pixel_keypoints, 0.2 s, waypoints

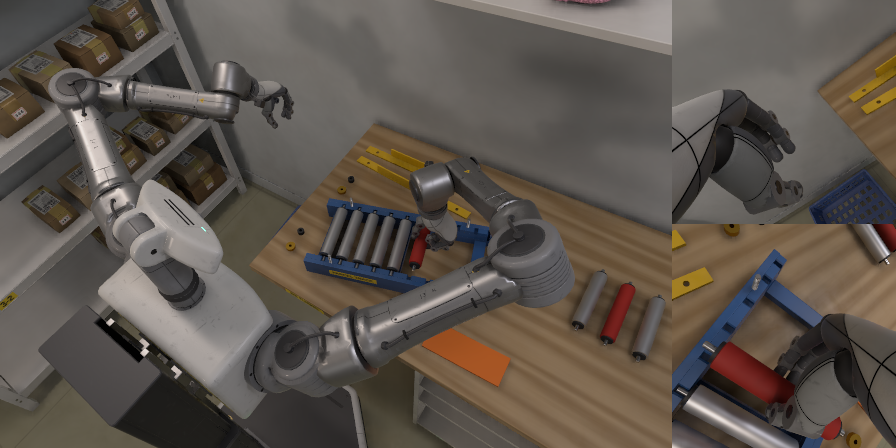R 220 37 1175, -38 40 83, 87 46 17, 26, tips 15 29 134, 25 71 135, 7 71 135, -11 46 60. L -159 -301 1336, 12 58 81, -60 69 -41, 30, tips 15 -27 134, 26 -74 135, 7 -74 135, -11 -43 71. Base. Camera 1103, -12 -58 -80

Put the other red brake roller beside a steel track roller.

R628489478596516484606525480t502527491i498486496m499487495r500499501 L434291500437351499450333501t500500499m500500500r500499499
